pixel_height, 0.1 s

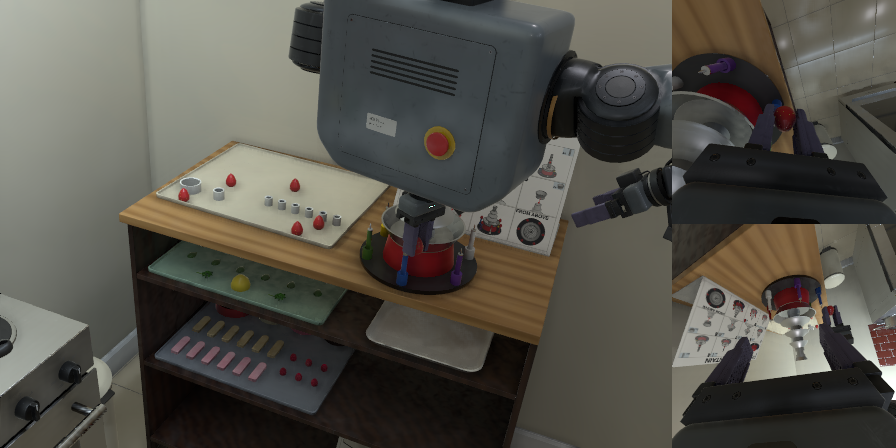R 542 590 1178, -58 64 50, -65 0 -76, 94. L 221 731 1237, 0 100 1, -77 0 -64, 29. Base. Camera 861, 4 49 87, 100 -7 0

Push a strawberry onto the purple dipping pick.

R590210269500500500500 L434246128500503500495 B500500500
